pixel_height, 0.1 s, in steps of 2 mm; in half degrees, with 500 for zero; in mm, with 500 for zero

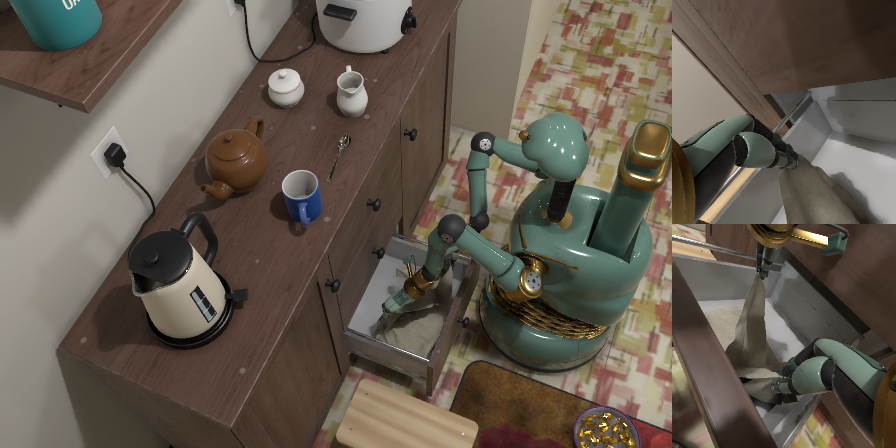R 166 1833 1017, 10 97 -22, -99 11 5, 0, tips 11 34 106, 17 40 105, 2 39 106. L -29 1814 868, -30 95 4, 73 20 66, 0, tips 12 -35 106, 19 -39 104, 3 -42 107. Camera 2068, -8 84 54, 100 10 0

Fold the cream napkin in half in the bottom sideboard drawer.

R449266118t502515495i499491496m501495497 L381310131499508505500t502485495i498507497m501508496
